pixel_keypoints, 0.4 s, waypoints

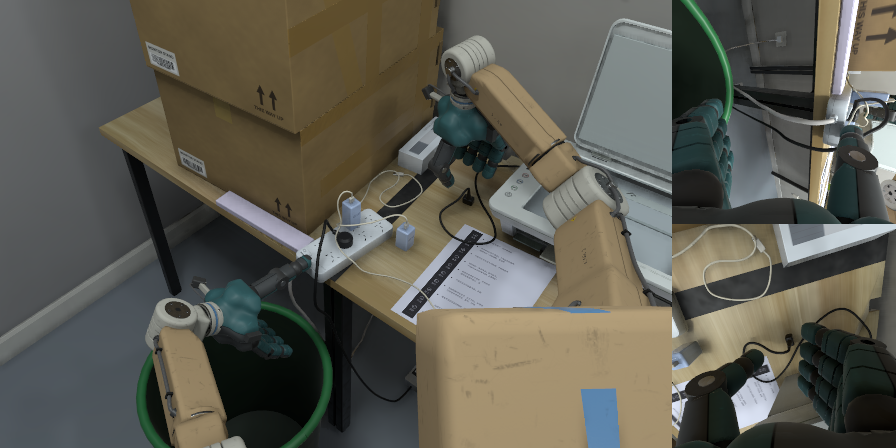R 272 -122 1229, 13 64 75, 79 -53 31, 50, tips 0 -42 180, 43 33 183, 14 33 183, -14 33 183, -43 33 183. L -105 161 1160, 64 -4 76, 37 -86 -36, 156, tips 0 96 181, 43 -93 183, 14 -93 183, -14 -93 183, -43 -93 183. Camera 1632, -1 -72 -69

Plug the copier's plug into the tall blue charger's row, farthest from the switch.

R629347504615421504638402500t500505500i500501500m500501500r500501500l500501500 L403630501464563502434668500t500496501
